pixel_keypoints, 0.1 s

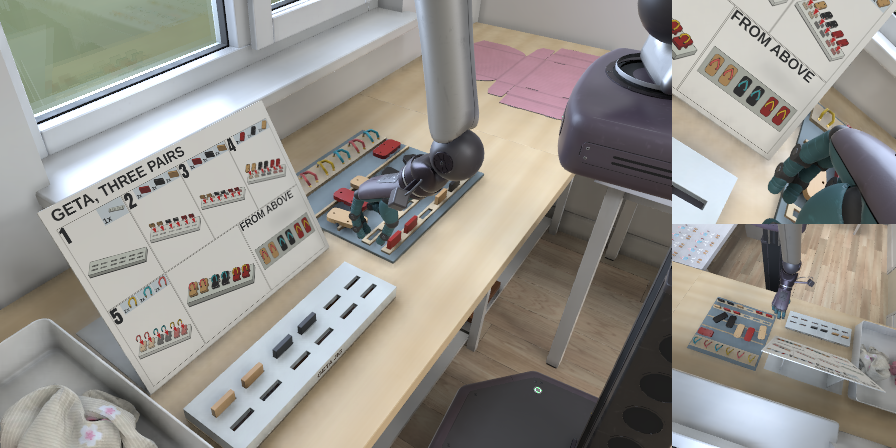R 63 17 980, -5 76 64, -79 -43 44, 19, tips 15 29 124, 24 64 126, 6 64 126, -10 40 66, -21 39 60. Base. Camera 703, 0 -79 -61

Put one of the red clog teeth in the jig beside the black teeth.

R560409546561497542544485541t500500500i500500500m500500500r500500500l500499500
